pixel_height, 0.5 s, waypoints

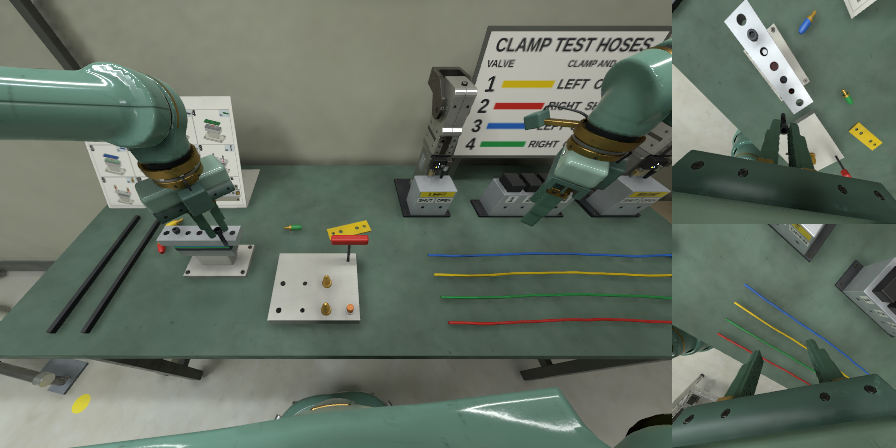R 371 301 289, 1 100 0, 65 0 76, 61. L -220 319 256, 0 100 0, 76 0 65, 12. Base. Camera 502, 0 77 64, 100 0 0

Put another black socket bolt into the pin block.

R534206201500500500500 L199214194499446500488 B500500500
